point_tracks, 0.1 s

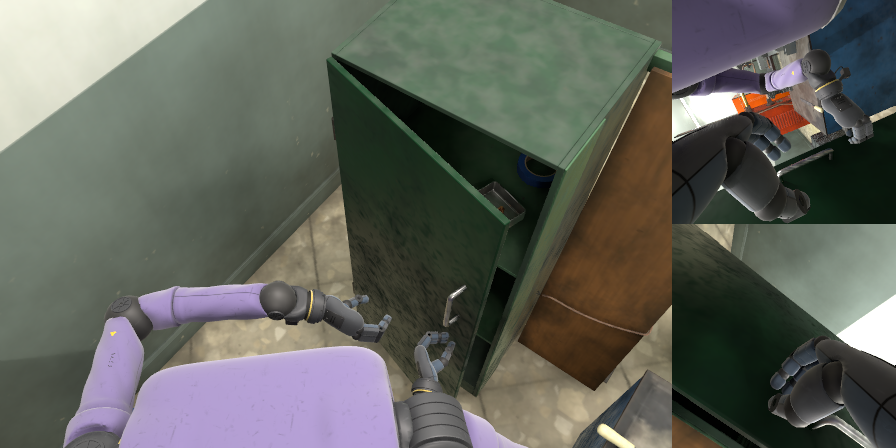R 251 271 1335, 77 -51 37, -63 -63 45, 6, tips 17 29 106, 26 51 107, 7 51 107. L 75 177 1183, 75 -24 61, -60 -64 48, 50, tips 17 -7 105, 26 -72 107, 7 -72 107. Camera 2031, -8 -54 -84
0: (407.0, 373.8, 1.290)
1: (449.5, 345.9, 1.329)
2: (441.2, 337.6, 1.341)
3: (0.017, 0.029, 0.106)
4: (0.026, 0.051, 0.107)
5: (0.007, 0.051, 0.107)
10: (327.2, 331.9, 1.109)
11: (361.7, 298.7, 1.199)
12: (383.4, 323.2, 1.166)
13: (0.017, -0.007, 0.105)
14: (0.026, -0.072, 0.107)
15: (0.007, -0.072, 0.107)

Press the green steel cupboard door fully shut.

0: (418.0, 367.2, 1.297)
1: (459.6, 339.3, 1.336)
2: (451.3, 331.2, 1.348)
3: (0.016, 0.029, 0.105)
4: (0.026, 0.051, 0.106)
5: (0.007, 0.051, 0.106)
10: (327.4, 331.9, 1.109)
11: (361.8, 298.6, 1.199)
12: (383.5, 323.2, 1.166)
14: (0.026, -0.073, 0.107)
15: (0.007, -0.073, 0.107)
